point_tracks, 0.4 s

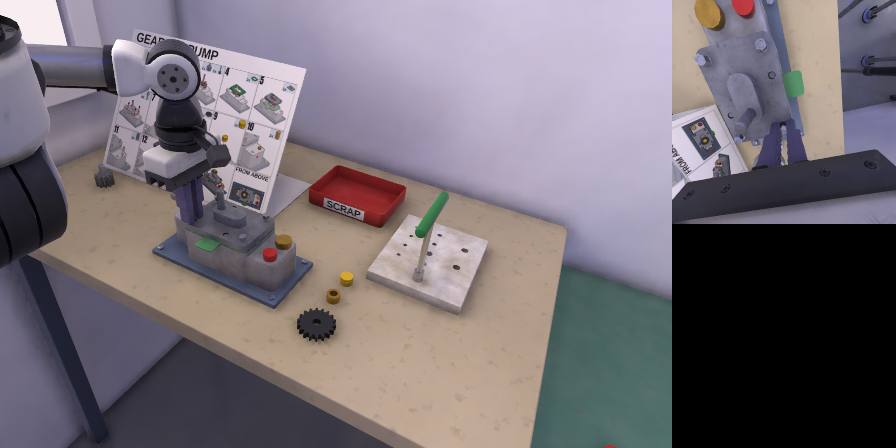R -228 -18 720, -8 81 58, -47 48 -74, 9. Base. Camera 517, 7 -81 -58
0: (182.1, 142.2, 0.651)
1: (197.2, 207.4, 0.731)
2: (184.3, 215.9, 0.709)
base: (0.000, 0.000, 0.000)

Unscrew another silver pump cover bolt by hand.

0: (182.3, 141.6, 0.650)
1: (190.1, 206.4, 0.730)
2: (193.1, 215.9, 0.709)
